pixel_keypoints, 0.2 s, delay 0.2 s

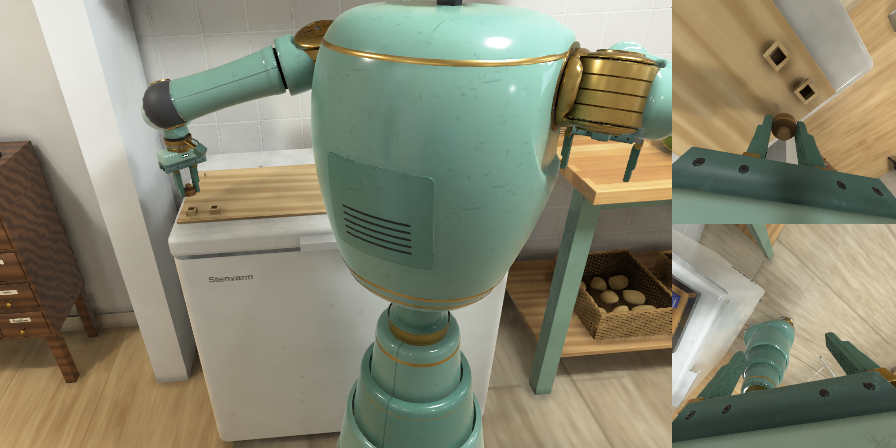R 536 -115 1048, 4 85 52, 81 28 -51, 110. L -393 -92 1354, 4 85 53, -77 36 -52, 31. Base. Camera 673, -4 -85 -52

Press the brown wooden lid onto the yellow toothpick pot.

R770332500 L347379503352443509360439497 B500500500
